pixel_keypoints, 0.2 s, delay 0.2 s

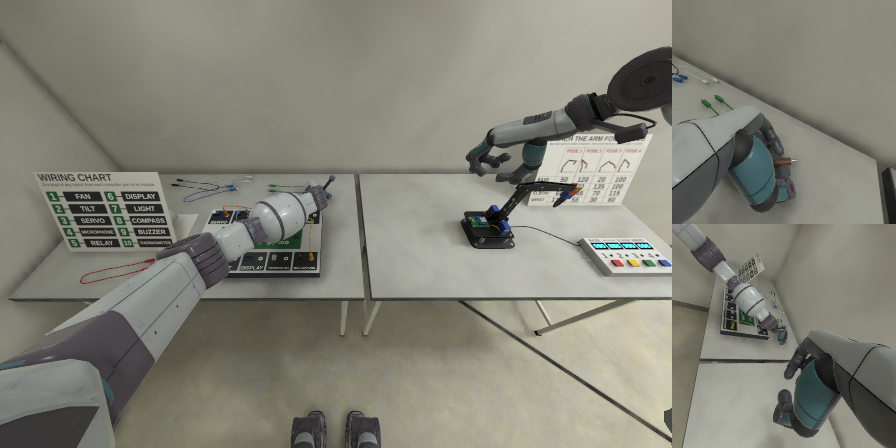R 370 -112 542, 0 63 78, -82 -44 36, 9, tips 24 37 133, 26 79 136, 9 54 93. L -59 -151 1078, 43 8 90, 76 51 -41, 9, tips 25 -37 133, 26 -79 135, 8 -55 92. Base. Head 0 51. Camera 740, 0 -63 -78

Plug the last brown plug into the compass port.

R682359502t500500500i500500500m500500499 L474444504488454506486452501t500496500i501508500m500500500 B500500500 E500499
